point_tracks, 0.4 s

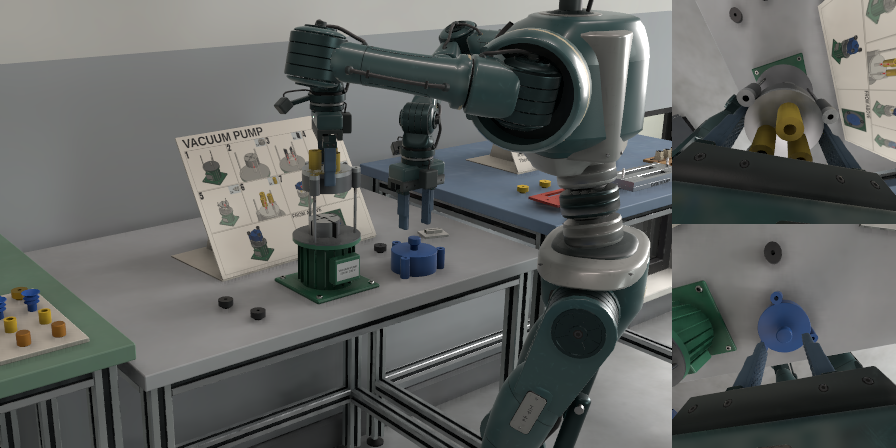R 160 -7 1813, -1 95 31, 80 -18 57, 50. L -18 -97 1692, -1 95 31, -12 -30 94, 93. Base. Camera 655, 0 -95 -31
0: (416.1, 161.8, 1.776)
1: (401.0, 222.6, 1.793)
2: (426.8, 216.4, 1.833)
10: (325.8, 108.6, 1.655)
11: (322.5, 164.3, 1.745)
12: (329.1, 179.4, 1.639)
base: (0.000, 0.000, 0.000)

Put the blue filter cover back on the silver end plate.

0: (415.6, 179.4, 1.787)
1: (400.6, 239.7, 1.804)
2: (426.3, 233.2, 1.844)
10: (326.2, 126.1, 1.665)
11: (323.2, 181.3, 1.751)
12: (329.2, 195.9, 1.653)
